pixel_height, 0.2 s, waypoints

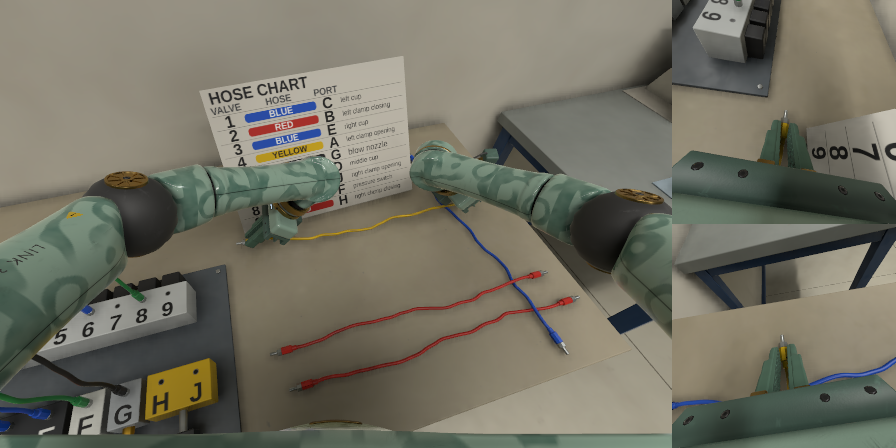R 313 546 484, 64 72 27, 38 1 -93, 11. L -177 544 369, -68 72 -13, -19 0 98, 11. Base. Head 0 53. Camera 581, 0 80 60, 100 0 0

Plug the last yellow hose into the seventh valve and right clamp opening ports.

R472194060500499510489 L246227070505508491489 B500500500
